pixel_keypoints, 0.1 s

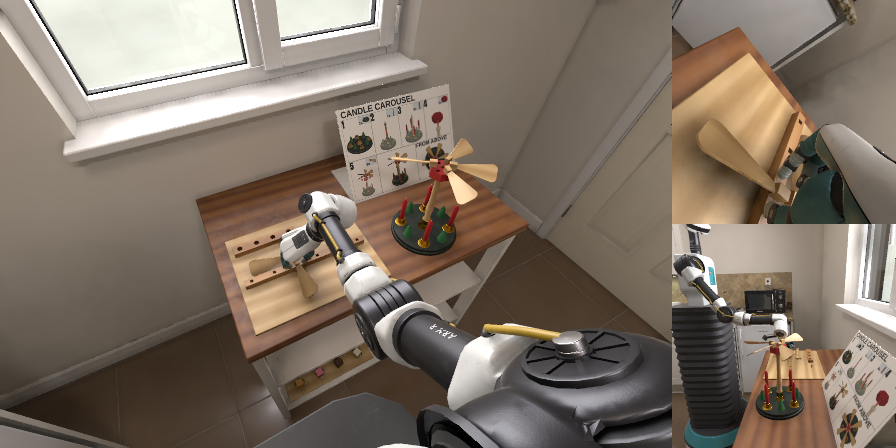R -107 106 886, -12 44 89, -90 33 -29, 14, tips 15 26 125, 15 67 126, 7 44 74, -10 40 66, -21 39 60. Base. Head -28 49. Camera 1560, 0 -66 -75

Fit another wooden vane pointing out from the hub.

R461531502465553500456559503t500500500i500500500m500500499r500500500l500500500 B500500500
